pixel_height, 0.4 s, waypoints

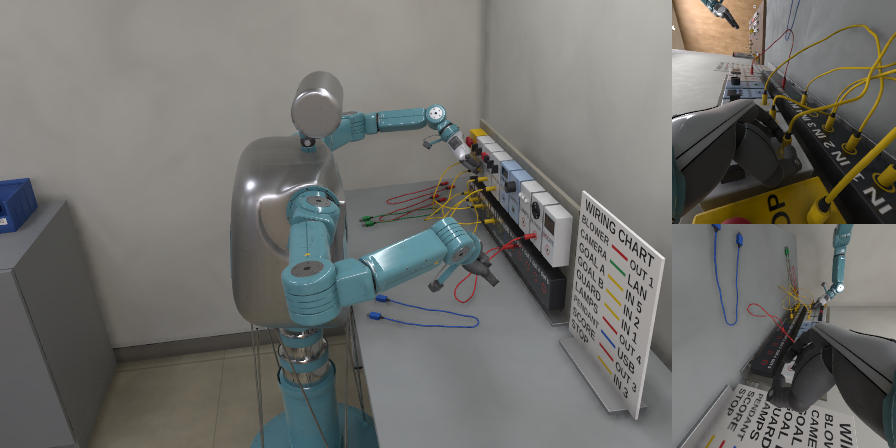R 274 694 1114, 67 74 6, -9 0 100, 12, tips 18 28 107, 18 66 108, 6 44 74. L 390 740 1820, 64 77 1, -2 0 100, 4, tips 22 -33 107, 19 -57 107, 6 -45 62. Base. Camera 921, -4 44 90, 100 9 0

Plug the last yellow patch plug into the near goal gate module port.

R492254266499482501503t499498500i499501500m500500500 L467166201500500496510t497506500i499492500m500502505 B500500500
